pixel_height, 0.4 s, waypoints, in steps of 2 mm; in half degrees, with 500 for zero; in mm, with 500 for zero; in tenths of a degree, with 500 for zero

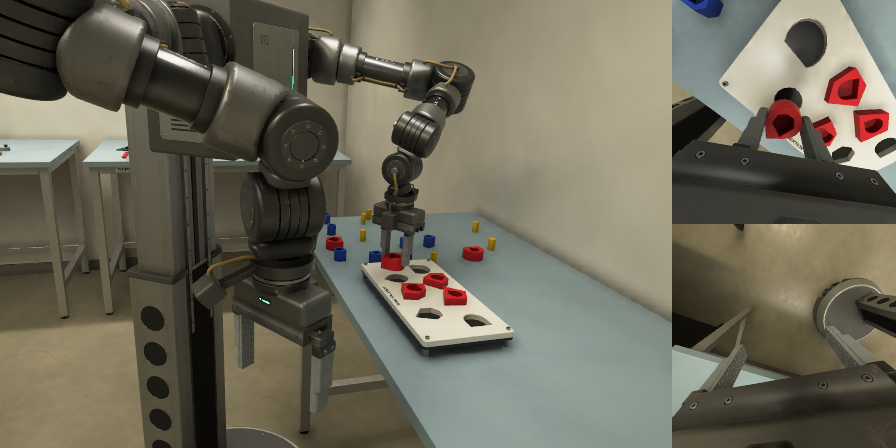R -49 350 493, 0 100 0, -77 0 64, 110. L 155 417 1057, 1 100 0, 75 0 -66, 45. Base. Camera 1357, 1 31 95, 100 -4 0

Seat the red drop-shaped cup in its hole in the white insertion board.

R278376503500500500500 L393261466499500500497 B500500500
